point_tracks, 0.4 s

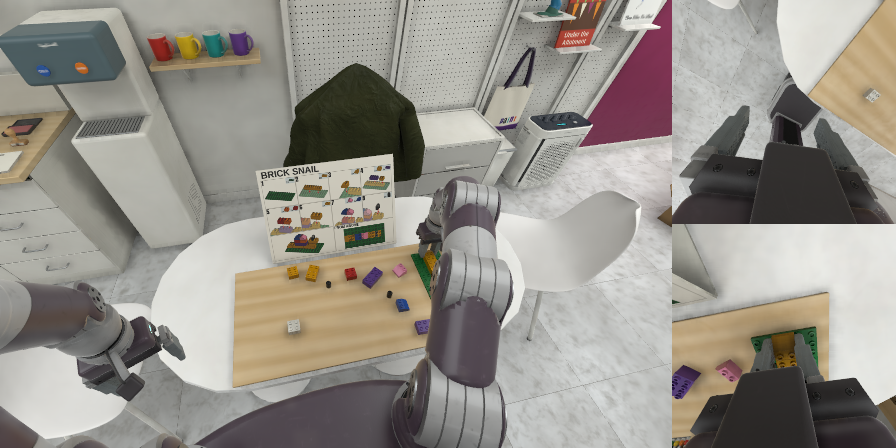R 295 88 970, 0 67 74, 98 -14 14, 31. L -337 260 544, 0 66 75, 83 -42 38, 94. Base. Camera 817, 0 -67 -75
0: (436.2, 225.6, 0.880)
1: (419.3, 251.5, 0.966)
2: (434.0, 249.0, 0.973)
10: (111.5, 342.8, 0.454)
11: (180.5, 348.9, 0.565)
12: (113.5, 387.0, 0.522)
base: (0.000, 0.000, 0.000)

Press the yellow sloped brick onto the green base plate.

0: (436.0, 225.9, 0.882)
1: (416.7, 252.2, 0.966)
2: (436.4, 248.9, 0.976)
10: (112.9, 341.3, 0.455)
11: (181.4, 347.9, 0.566)
12: (114.6, 385.8, 0.523)
